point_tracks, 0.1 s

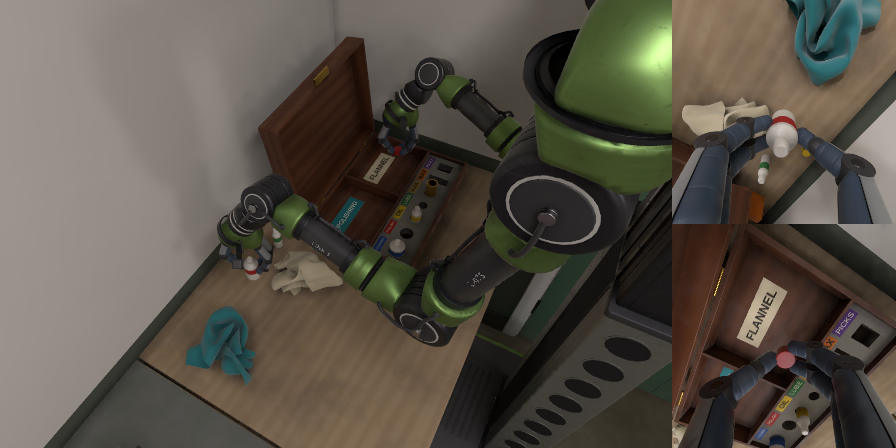R 165 -203 1253, 3 61 79, 100 -9 3, 10, tips 0 -15 145, 12 13 146, -12 12 146. L -188 89 1025, 3 61 79, -100 -1 5, 23, tips 0 20 145, 12 -20 147, -12 -19 146. Base. Camera 983, -3 -61 -79
0: (399.9, 111.6, 1.158)
1: (390.8, 147.8, 1.253)
2: (402.0, 146.9, 1.253)
3: (0.000, -0.015, 0.145)
4: (0.012, 0.013, 0.146)
5: (-0.012, 0.012, 0.146)
10: (239.0, 230.7, 0.930)
11: (239.7, 263.2, 1.026)
12: (259.0, 263.5, 1.024)
13: (0.000, 0.020, 0.145)
14: (0.012, -0.020, 0.147)
15: (-0.012, -0.019, 0.146)
base: (0.000, 0.000, 0.000)

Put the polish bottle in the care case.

0: (400.0, 111.6, 1.158)
1: (392.7, 147.6, 1.253)
2: (400.1, 147.0, 1.253)
3: (0.000, -0.002, 0.140)
4: (0.012, -0.002, 0.139)
5: (-0.012, 0.002, 0.141)
10: (263.6, 224.5, 0.929)
11: (265.8, 257.6, 1.025)
12: (278.5, 258.2, 1.022)
13: (0.000, 0.006, 0.140)
14: (0.012, -0.008, 0.143)
15: (-0.012, -0.007, 0.142)
